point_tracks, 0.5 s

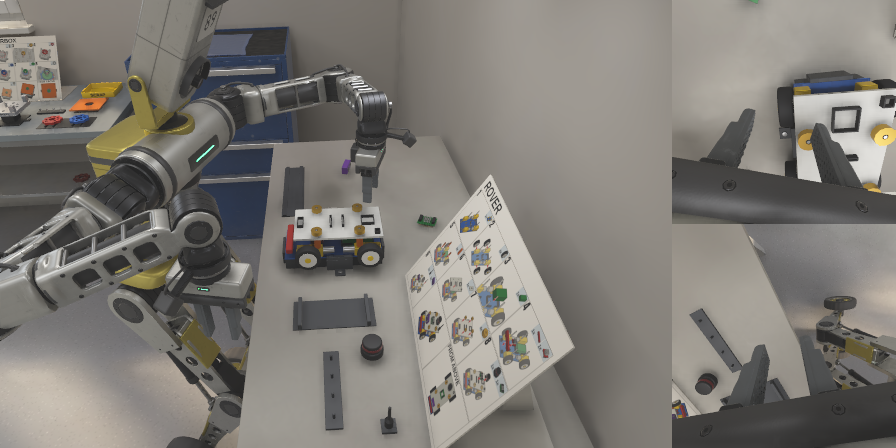R -175 162 751, 3 81 59, -99 -7 15, 32. L 82 -81 1157, 3 81 59, -28 57 -77, 58. Base. Camera 753, -3 -81 -59
0: (207.2, 269.2, 0.680)
1: (237.7, 329.6, 0.747)
2: (205.3, 326.0, 0.755)
10: (370.3, 143.4, 1.086)
11: (365.9, 197.7, 1.127)
12: (373.1, 180.7, 1.187)
base: (0.000, 0.000, 0.000)

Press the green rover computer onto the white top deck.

0: (207.2, 269.1, 0.680)
1: (237.7, 329.5, 0.747)
2: (205.4, 325.9, 0.755)
10: (401.9, 153.3, 1.120)
11: (408.2, 204.8, 1.163)
12: (391.2, 189.5, 1.220)
